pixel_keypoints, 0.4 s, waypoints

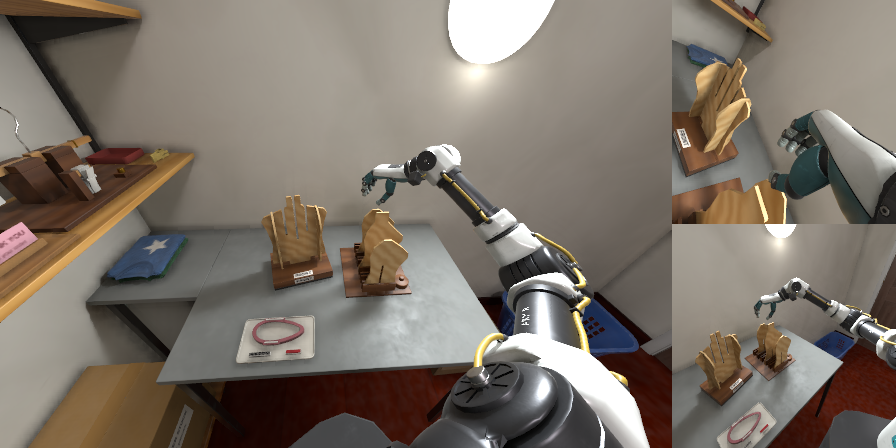R 115 -86 705, -29 64 71, -76 -61 24, 35, tips 15 22 124, 21 72 125, 4 72 125, -13 72 121, -28 74 109. Base. Head -33 36. Camera 696, 1 -79 -61

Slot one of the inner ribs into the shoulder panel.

R572413586554467533542448558t500499500i500502500m500501500r500501500l500502500 B500500500
